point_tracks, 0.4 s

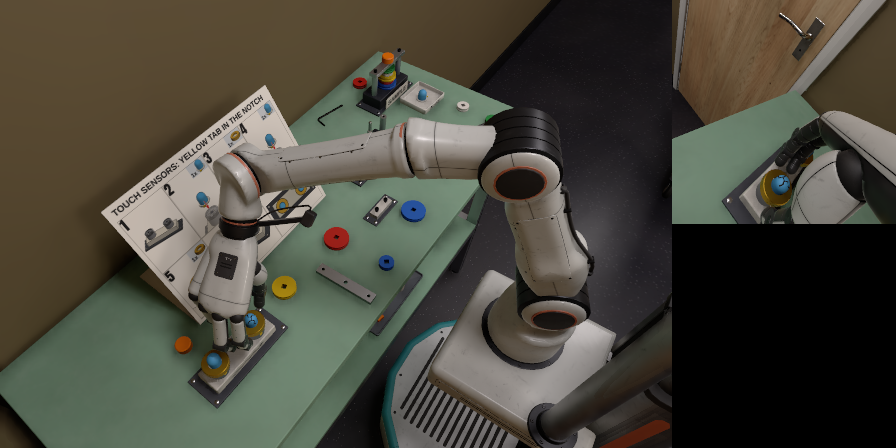R -162 180 893, 2 59 81, -31 77 -56, 60, tips 22 26 177, 33 107 178, 9 107 178, -14 58 93, -31 56 84. Camera 1749, -2 -59 -81
0: (236.6, 288.4, 0.796)
1: (257.3, 300.6, 0.915)
2: (240.0, 338.1, 0.871)
3: (0.022, 0.026, 0.177)
4: (0.033, 0.107, 0.178)
5: (0.009, 0.107, 0.178)
6: (-0.014, 0.058, 0.093)
7: (-0.031, 0.056, 0.084)

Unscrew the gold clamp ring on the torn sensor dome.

0: (237.5, 288.1, 0.795)
1: (265.1, 304.6, 0.909)
2: (233.2, 333.5, 0.875)
3: (0.021, 0.026, 0.177)
5: (0.008, 0.106, 0.178)
6: (-0.014, 0.057, 0.094)
7: (-0.030, 0.056, 0.084)
